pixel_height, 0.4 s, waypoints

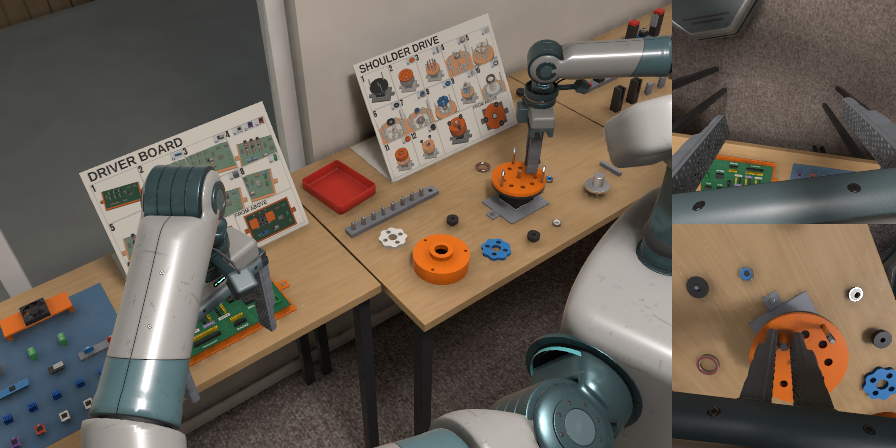R 371 949 1232, 0 100 0, -9 0 -100, 16. L -190 688 534, 0 100 0, -64 0 -77, 128. Base. Camera 1046, -5 66 75, 100 8 0

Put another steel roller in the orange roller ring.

R530154124500500500500 L229354358
